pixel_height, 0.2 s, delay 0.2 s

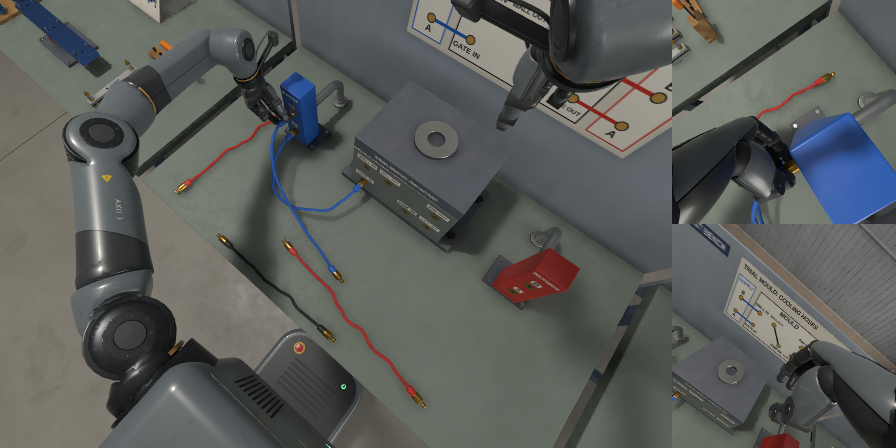R 214 318 266, 0 100 0, 63 0 78, 30, tips 17 24 124, 26 70 125, 6 70 125, -13 40 67. L -141 728 570, 61 70 -38, 54 -71 -45, 11, tips 16 -34 123, 25 -62 125, 6 -62 124, -14 -43 56. Base. Camera 871, 0 94 34, 100 0 0

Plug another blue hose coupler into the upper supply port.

R516105553500500500501t500500500i500500500m500500500r500500499 L284114143500500500489t505468485i498519492m500518491r500500500 B500500501
